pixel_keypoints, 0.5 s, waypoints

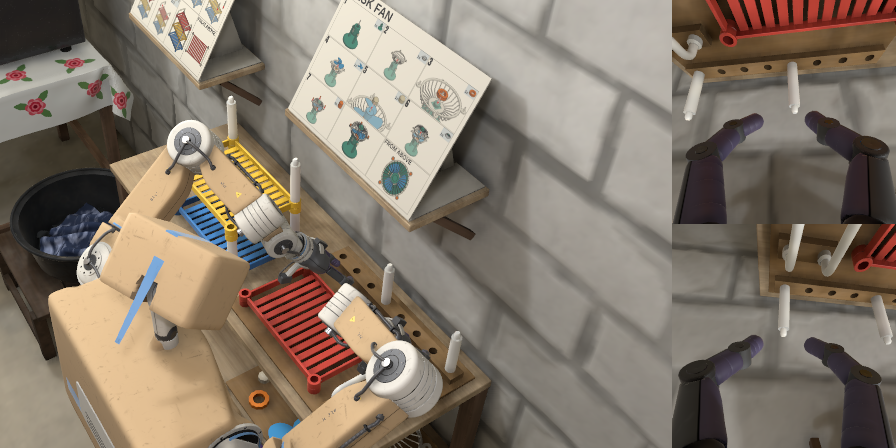R 156 242 1670, 48 26 84, -64 -54 54, 39, tips 0 -28 146, 0 27 147. L 12 102 1814, 55 34 77, -50 -60 62, 39, tips 0 28 146, 0 -28 146. Base. Camera 1528, 4 -73 -68

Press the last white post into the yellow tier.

R585667567616691565599668562t500501500i500498500 L511550564534562559546584562t500499501i500501500 B500500500
